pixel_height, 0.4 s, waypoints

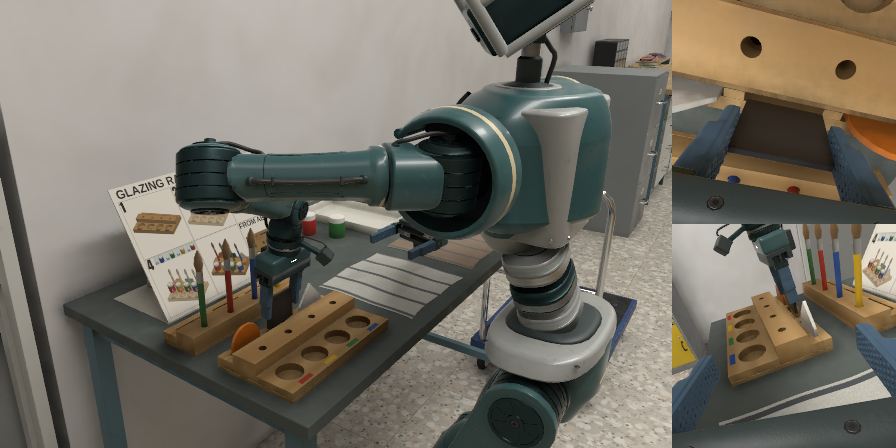R 124 497 1200, -77 9 -63, -63 0 78, 110. L -113 541 1013, -11 99 8, -59 0 -81, 69. Base. Camera 614, 0 35 94, 100 1 0

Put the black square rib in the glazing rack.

R392245118 L280305069500500500491 B500500500
